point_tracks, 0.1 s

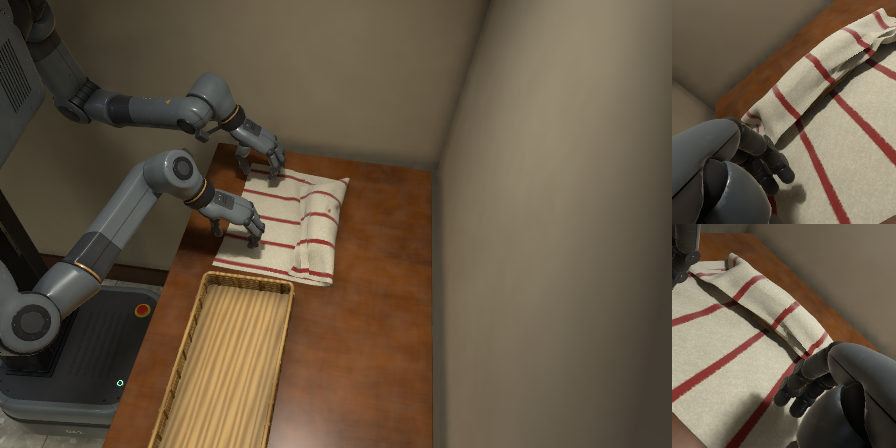R -214 17 1130, -8 63 77, 100 5 6, 53, tips 17 8 124, 26 77 125, 6 78 125, -16 80 121. L -182 -127 1250, -8 63 77, -99 -14 1, 42, tips 17 -18 124, 26 -76 125, 6 -76 125, -15 -76 121. Base. Camera 943, 8 -63 -77
0: (231.7, 193.3, 1.037)
1: (218.6, 230.1, 1.128)
2: (253.0, 231.6, 1.132)
3: (0.017, 0.008, 0.124)
4: (0.026, 0.077, 0.125)
5: (0.006, 0.078, 0.125)
6: (-0.016, 0.080, 0.121)
10: (256.6, 131.3, 1.157)
11: (245.7, 168.0, 1.250)
12: (271.4, 171.6, 1.250)
13: (0.017, -0.018, 0.124)
14: (0.026, -0.076, 0.125)
15: (0.006, -0.076, 0.125)
16: (-0.015, -0.076, 0.121)
base: (0.000, 0.000, 0.000)

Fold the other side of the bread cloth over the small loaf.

0: (232.4, 197.7, 1.048)
1: (221.6, 233.9, 1.139)
2: (251.3, 235.2, 1.143)
3: (0.017, 0.014, 0.124)
4: (0.026, 0.075, 0.125)
5: (0.006, 0.076, 0.125)
6: (-0.016, 0.076, 0.121)
10: (256.9, 136.4, 1.167)
11: (246.2, 172.6, 1.260)
12: (271.7, 176.1, 1.259)
13: (0.017, -0.017, 0.124)
14: (0.027, -0.075, 0.125)
